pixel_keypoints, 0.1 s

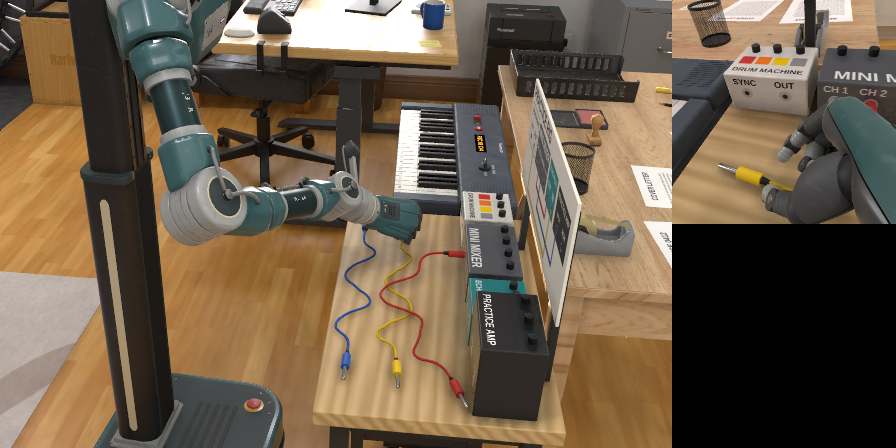R 128 1 1618, 13 31 94, 99 2 -14, 13, tips 15 27 124, 15 67 125, 7 43 74, -10 40 66, -22 39 60. Base. Camera 832, 2 -87 -49

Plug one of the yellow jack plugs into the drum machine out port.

R560467506558498505572498505t500503500i500498500m500500500r500500500l500500499 B500500500
